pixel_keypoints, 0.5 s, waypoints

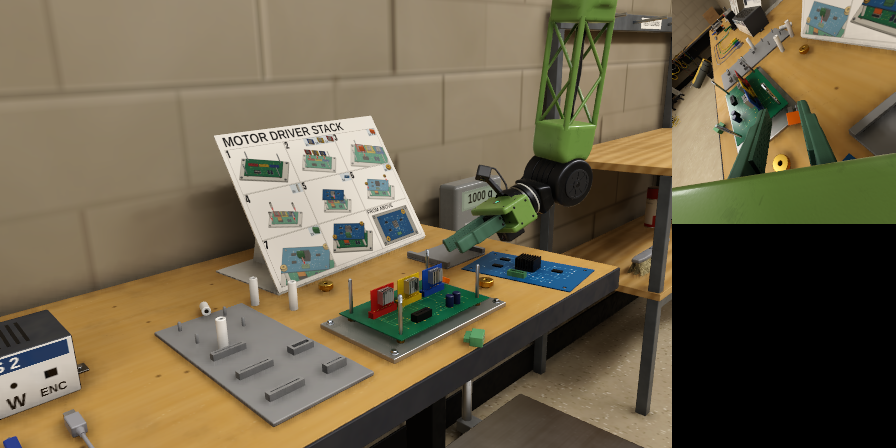R 198 40 943, -83 51 -23, -26 0 97, 35. Base. Camera 1157, -5 -96 -26

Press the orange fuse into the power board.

R664493502619547502604544502 B500500500
